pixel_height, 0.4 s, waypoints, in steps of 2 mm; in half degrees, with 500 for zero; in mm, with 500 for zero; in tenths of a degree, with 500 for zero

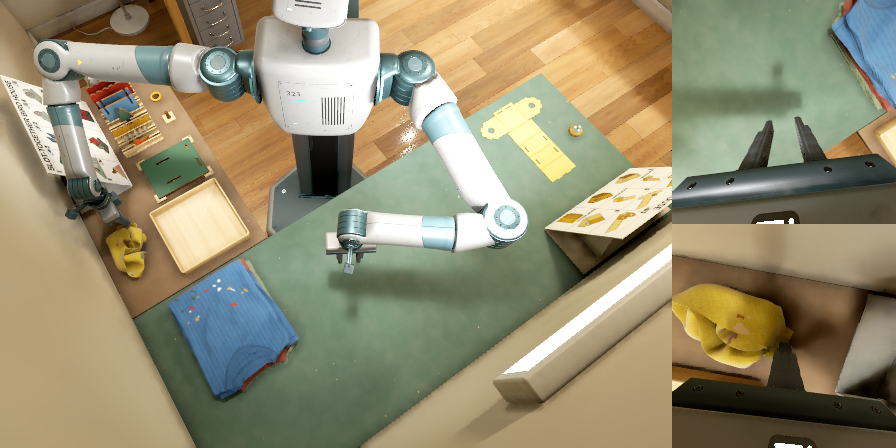R -701 1435 548, 3 100 -4, -57 5 82, 0. L 48 1241 366, 0 100 0, -100 0 -5, 40. Base. Camera 1452, 1 94 35, 100 -1 0

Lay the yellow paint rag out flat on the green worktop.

R121218015501500501527 B500500500
